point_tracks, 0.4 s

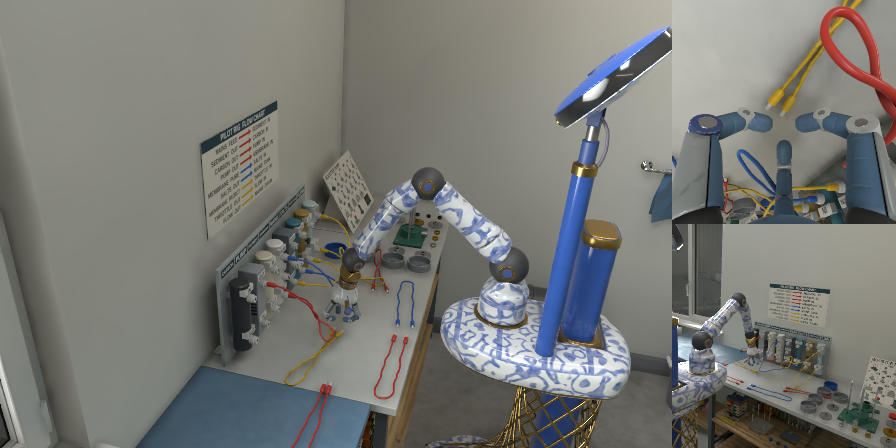R 8 312 1880, -19 81 56, -89 -38 26, 29, tips 0 -22 133, 20 11 132, -19 11 132. Base. Camera 1158, 2 -90 -43
0: (344.5, 290.1, 1.813)
1: (344.0, 320.1, 1.874)
2: (331.0, 313.8, 1.886)
3: (0.000, -0.022, 0.133)
4: (0.020, 0.011, 0.132)
5: (-0.019, 0.011, 0.132)
base: (0.000, 0.000, 0.000)

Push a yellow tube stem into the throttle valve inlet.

0: (344.6, 302.3, 1.835)
1: (343.9, 331.5, 1.895)
2: (331.0, 325.1, 1.908)
3: (0.000, -0.023, 0.133)
4: (0.020, 0.011, 0.133)
5: (-0.020, 0.011, 0.133)
